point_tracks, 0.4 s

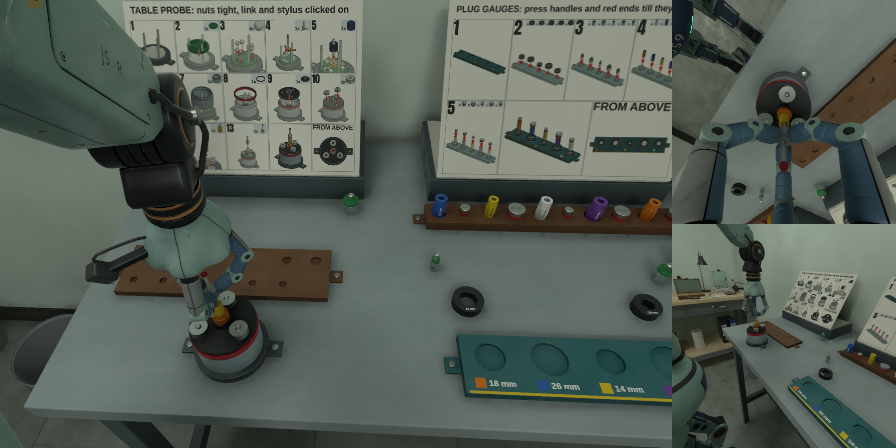R -156 88 544, 3 69 72, -11 -72 69, 10, tips 0 -13 131, 12 6 132, -12 6 132. Base. Camera 1467, -2 -69 -72
0: (184.2, 227.5, 0.457)
1: (209.7, 302.9, 0.533)
2: (211.8, 283.1, 0.554)
3: (0.000, -0.013, 0.131)
4: (0.012, 0.006, 0.132)
5: (-0.012, 0.006, 0.132)
base: (0.000, 0.000, 0.000)

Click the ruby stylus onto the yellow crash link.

0: (183.1, 231.1, 0.460)
1: (208.8, 302.3, 0.539)
2: (210.3, 289.2, 0.553)
3: (0.000, -0.004, 0.125)
4: (-0.004, 0.000, 0.121)
5: (0.005, -0.003, 0.118)
